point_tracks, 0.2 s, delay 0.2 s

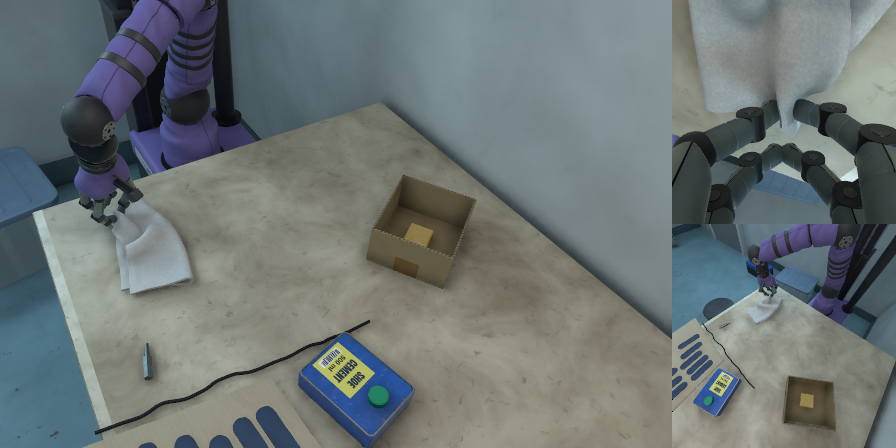R -436 -31 1036, -22 50 84, -52 67 -54, 4, tips 18 -8 147, 18 13 146, -18 4 148, -18 -7 148. Camera 801, 8 -70 -71
0: (100.0, 170.3, 0.935)
1: (113.9, 202.7, 1.042)
2: (104.5, 211.0, 1.029)
3: (0.018, -0.008, 0.147)
4: (0.018, 0.013, 0.146)
5: (-0.018, 0.004, 0.148)
6: (-0.018, -0.007, 0.148)

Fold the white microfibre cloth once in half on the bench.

0: (99.8, 170.4, 0.940)
1: (113.5, 203.3, 1.046)
2: (105.6, 209.9, 1.035)
3: (0.018, 0.001, 0.143)
4: (0.018, 0.000, 0.142)
5: (-0.018, -0.013, 0.140)
6: (-0.018, 0.009, 0.140)
